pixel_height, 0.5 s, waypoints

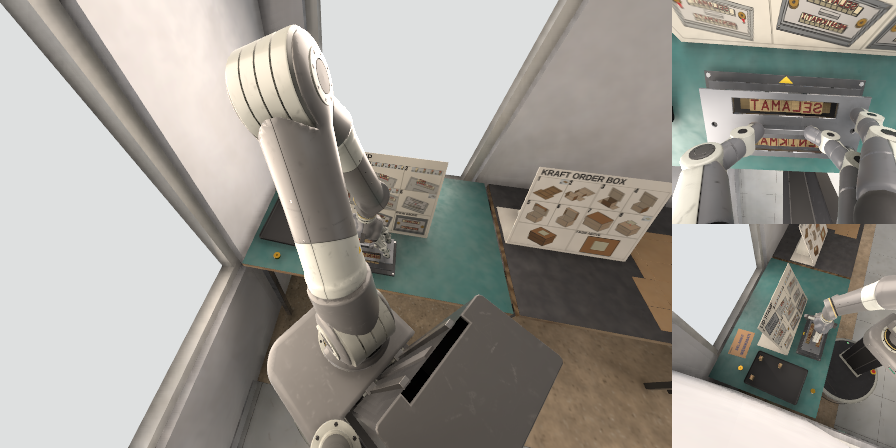R 93 753 461, 2 100 7, 98 0 -19, 54, tips 0 -39 176, 30 95 176, 0 38 178, -30 95 177. Base. Head -42 54. Camera 828, 0 81 59, 100 0 0

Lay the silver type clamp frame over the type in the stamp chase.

R360242074499501500485t500520495i500500500m500470491r500500500 B500500500
